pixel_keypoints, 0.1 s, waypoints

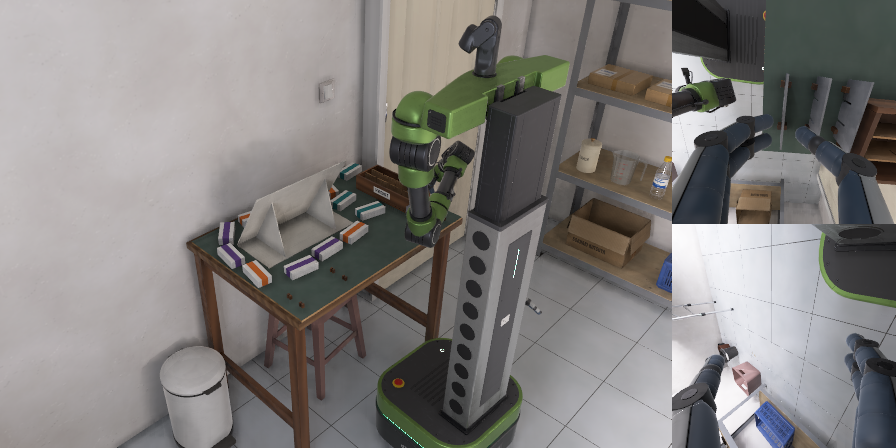R 713 350 2410, 55 82 12, -62 32 72, 126, tips 0 -75 146, 12 74 147, -12 74 147. L 396 -91 2399, 0 83 55, -70 -39 59, 24, tips 0 21 146, 12 -20 147, -12 -20 147. Base. Camera 2168, 0 -83 -55

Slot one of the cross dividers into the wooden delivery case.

R667596500699628500668640500t500500500i500500500m500500500 L604426503598464501604469504t500499500i500500500m500500500
